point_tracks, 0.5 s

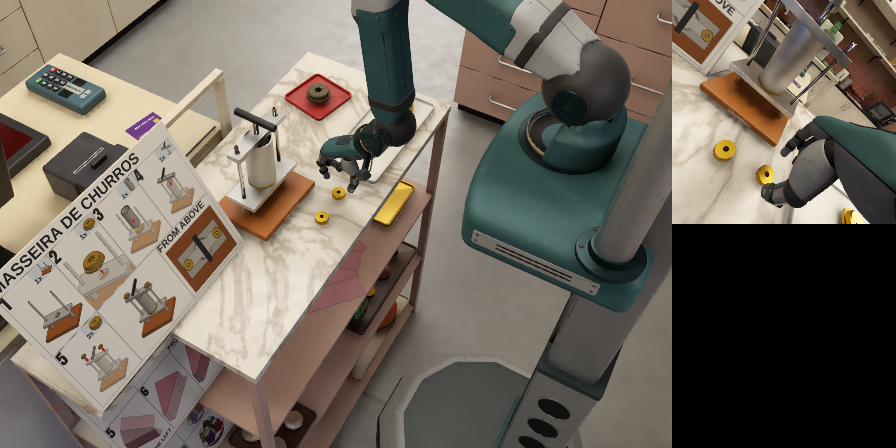R 6 -90 1449, 0 62 78, -80 -46 37, 29, tips 15 16 124, 15 77 125, 6 43 74. Base. Camera 1135, 0 -62 -78
0: (337.9, 137.6, 1.356)
1: (347.4, 184.8, 1.440)
2: (328.1, 174.2, 1.459)
3: (0.015, 0.016, 0.124)
4: (0.015, 0.077, 0.125)
5: (0.006, 0.043, 0.074)
base: (0.000, 0.000, 0.000)

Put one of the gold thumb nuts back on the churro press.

0: (337.6, 142.9, 1.367)
1: (346.9, 189.3, 1.452)
2: (327.9, 178.7, 1.470)
4: (0.014, 0.078, 0.125)
